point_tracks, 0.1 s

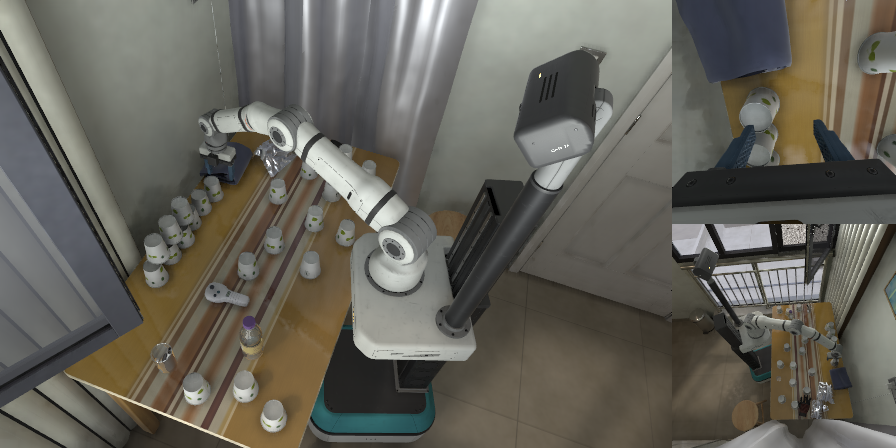R -403 -178 1573, -9 62 78, 95 28 -11, 72. Base. Camera 1297, 9 -61 -79
0: (216.0, 146.5, 1.479)
1: (208.0, 168.7, 1.578)
2: (232.1, 175.7, 1.567)
base: (0.000, 0.000, 0.000)

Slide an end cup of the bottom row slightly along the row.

0: (218.0, 146.6, 1.487)
1: (210.0, 168.5, 1.587)
2: (234.0, 175.5, 1.577)
